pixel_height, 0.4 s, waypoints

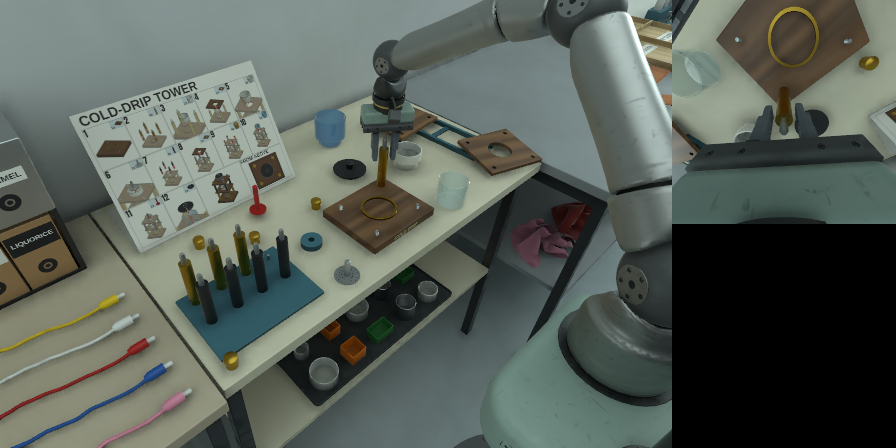R 115 577 899, 0 100 1, -99 0 -13, 31. Base. Camera 690, 0 66 75, 100 -1 0

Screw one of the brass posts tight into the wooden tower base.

R383153113500500500490
